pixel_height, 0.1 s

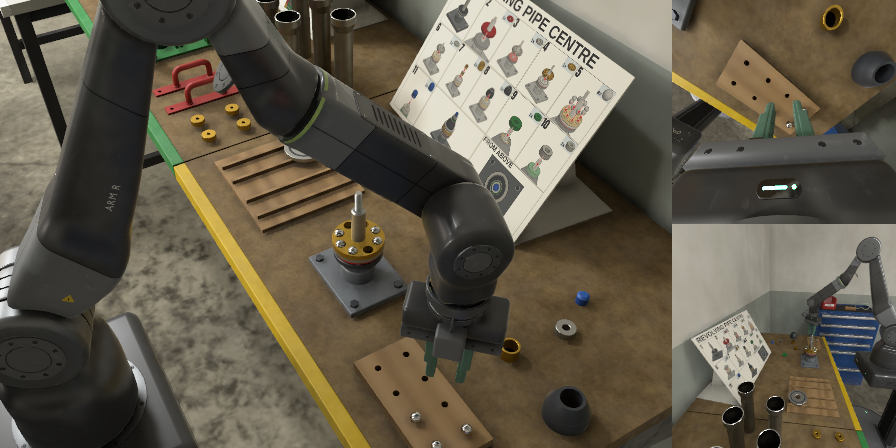R 118 724 503, -1 100 1, 96 1 -26, 24. Base. Camera 809, -1 69 72, 100 2 0

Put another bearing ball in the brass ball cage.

R458388073499500499505 B500500500
